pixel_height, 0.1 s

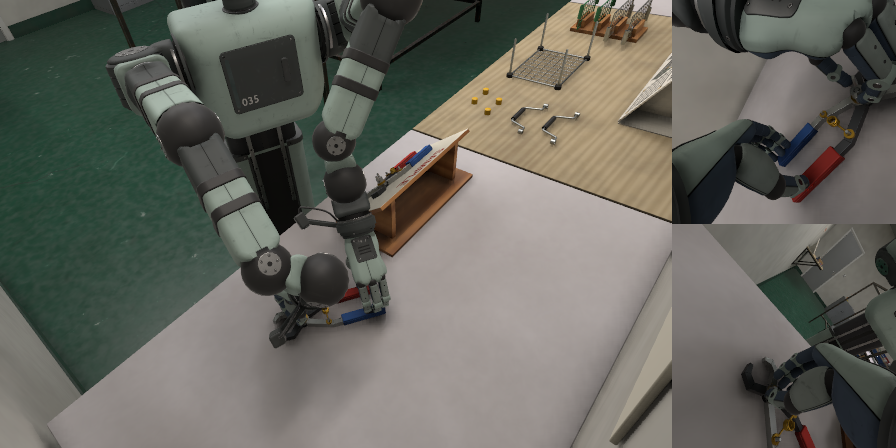R -137 643 453, 0 100 2, -63 -1 78, 13, tips 13 26 105, 17 53 105, 4 50 106, -11 51 103. L -19 648 489, 1 100 0, -29 0 96, 40, tips 12 -13 104, 18 -66 106, 3 -65 105, -10 -65 102. Base. Camera 675, -7 69 72, 99 11 0

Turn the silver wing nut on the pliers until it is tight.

R293313031500554501494t500502500i500497500m500499500r500500499 L364296015502500500484t500496500i500505501m500499501r500500500 B500500500
